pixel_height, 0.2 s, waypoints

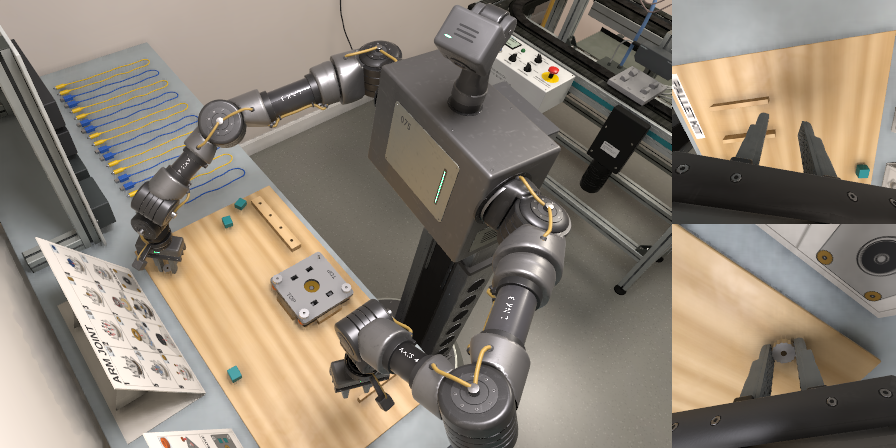R -369 1228 792, 0 100 0, -99 0 12, 25. L 114 1094 420, 0 100 0, -96 0 -27, 35. Base. Camera 1250, 5 79 62, 100 -7 0

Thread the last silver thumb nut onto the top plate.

R166266028500500500475 L354388156 B500500500
